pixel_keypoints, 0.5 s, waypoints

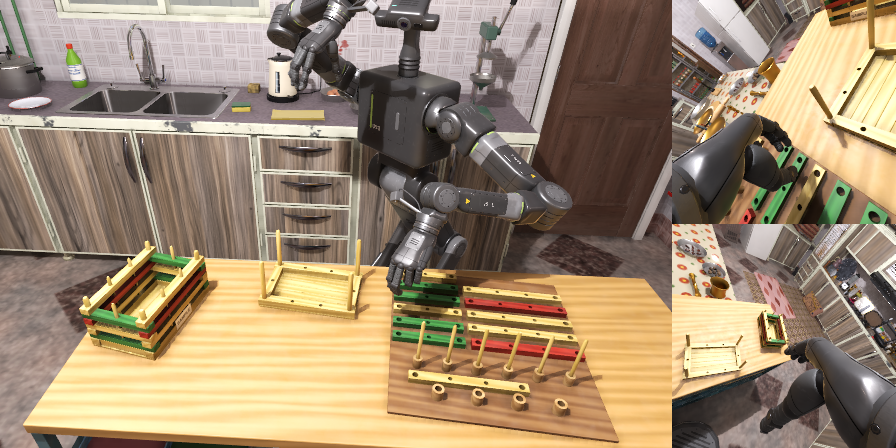R -40 -355 1119, -1 84 54, -78 33 -54, 96, tips 15 -12 123, 21 106 124, 4 106 125, -13 107 122, -28 104 102. L 156 141 1069, -2 85 53, 61 -41 68, 30, tips 15 -24 125, 24 -69 126, 6 -69 126, -10 -40 66, -22 -39 60. Base. Camera 806, 2 -84 -54

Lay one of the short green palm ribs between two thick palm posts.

R483208500t500500500 L594572457586624462587643459t500500500i500500500m500500500r500500500l500500500 B500500500
